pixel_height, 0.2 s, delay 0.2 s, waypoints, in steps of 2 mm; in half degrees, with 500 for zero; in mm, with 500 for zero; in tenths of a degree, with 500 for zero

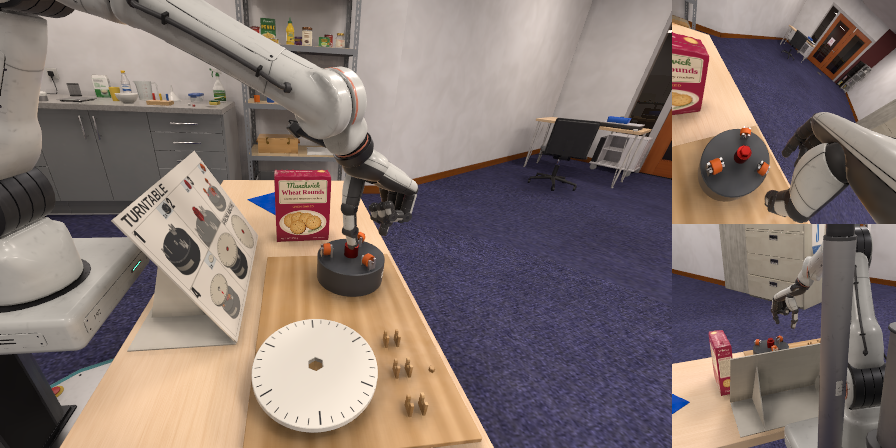R 84 296 558, 1 100 0, 77 -1 64, 42, tips 21 23 177, 21 111 178, 9 62 105, -14 57 94, -30 55 85. Base. Camera 1208, 2 45 89, 100 -5 0

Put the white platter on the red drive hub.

R355253453501502501553t500463499i500536499m500500500r500500500l500500500 B500499500
